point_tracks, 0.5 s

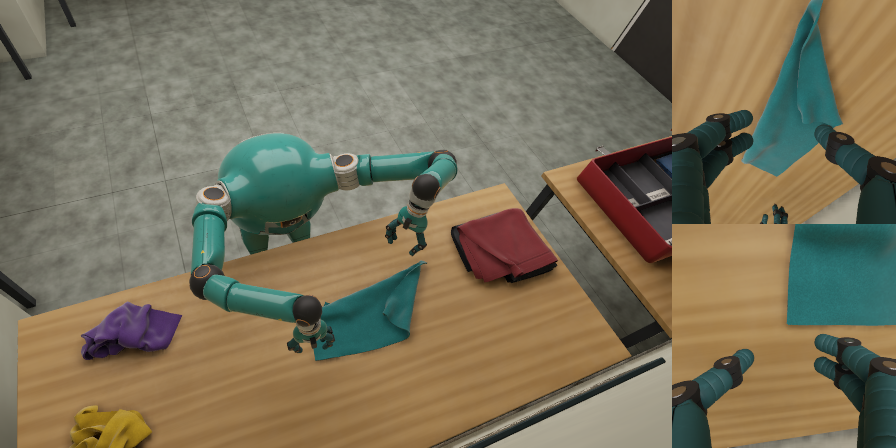R -68 344 1211, 0 59 81, 96 -23 17, 54, tips 0 -36 145, 12 35 146, -12 35 146. L 204 63 1309, -15 69 71, 76 54 -36, 55, tips 0 37 146, 12 -36 146, -12 -36 146. Base. Camera 2130, 8 -55 -83
0: (308.7, 328.2, 1.114)
1: (298.1, 348.4, 1.205)
2: (323.5, 341.0, 1.218)
3: (0.000, -0.036, 0.145)
4: (0.012, 0.035, 0.146)
5: (-0.012, 0.035, 0.146)
10: (412.9, 216.2, 1.224)
11: (411.9, 250.6, 1.296)
12: (391.8, 236.7, 1.323)
13: (0.000, 0.037, 0.146)
14: (0.012, -0.036, 0.146)
15: (-0.012, -0.036, 0.146)
base: (0.000, 0.000, 0.000)

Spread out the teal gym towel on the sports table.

0: (320.9, 330.2, 1.161)
1: (307.0, 347.7, 1.253)
2: (331.7, 341.8, 1.268)
10: (384.1, 218.7, 1.225)
11: (386.9, 249.4, 1.308)
12: (364.9, 238.5, 1.325)
